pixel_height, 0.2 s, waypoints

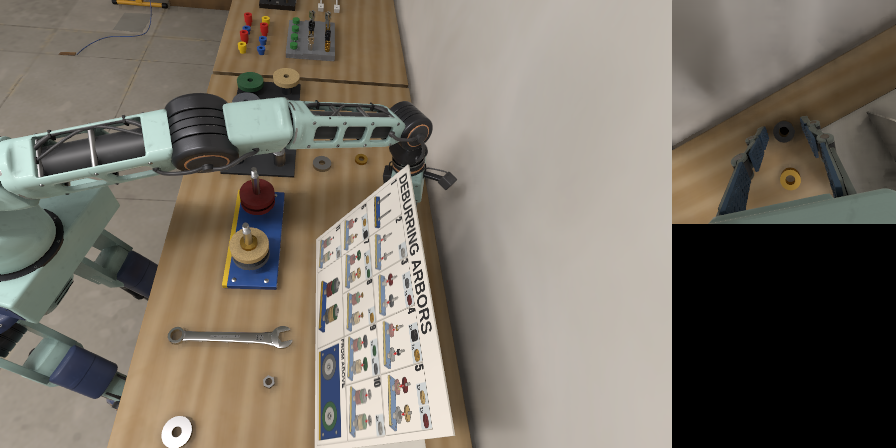R 238 733 513, 25 97 -6, -23 0 -97, 58. Base. Camera 758, 7 83 56, 100 -9 0

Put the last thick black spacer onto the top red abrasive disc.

R409219024500500500500
